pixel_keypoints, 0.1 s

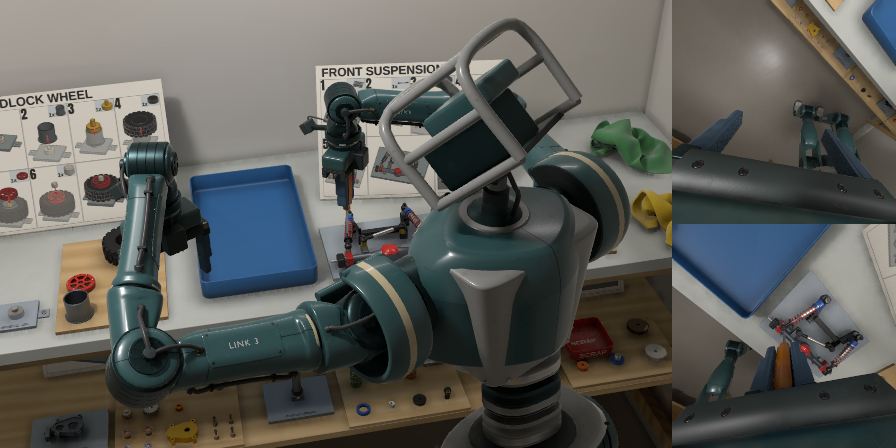R 19 -55 1874, 4 81 59, 38 -55 74, 20. L -252 85 1458, 4 81 58, 79 -38 49, 110. Base. Camera 1213, -3 -81 -58

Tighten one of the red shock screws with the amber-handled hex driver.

R507383502506468503512454501 L324486500 B500500500
